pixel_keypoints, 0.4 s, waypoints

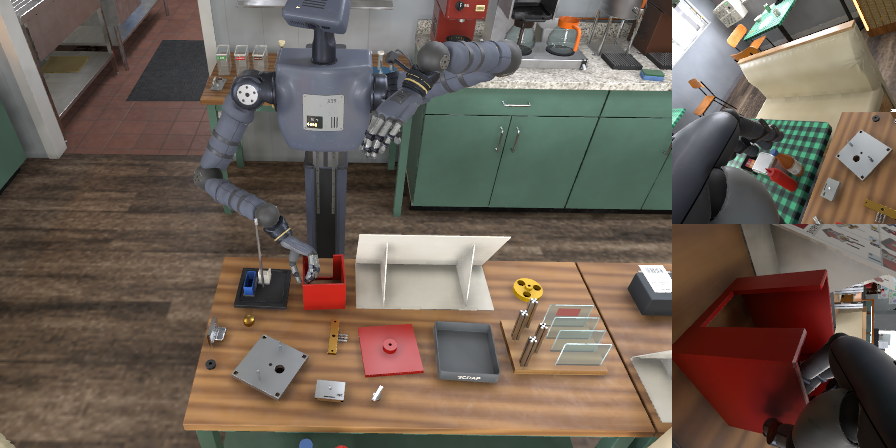R -95 166 1555, 3 100 1, 100 -3 5, 9, tips 15 33 124, 21 54 126, 4 58 125, -13 54 122, -28 57 109. L 108 -186 1206, -14 82 55, 70 -31 64, 96, tips 15 12 123, 21 -106 124, 4 -106 125, -13 -107 122, -28 -104 102. Base. Camera 2000, 1 -76 -65

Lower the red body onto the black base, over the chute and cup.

R466521500464581500470580500t500507500i500498499m500492500r500501499l500497500 L555307500 B500500500
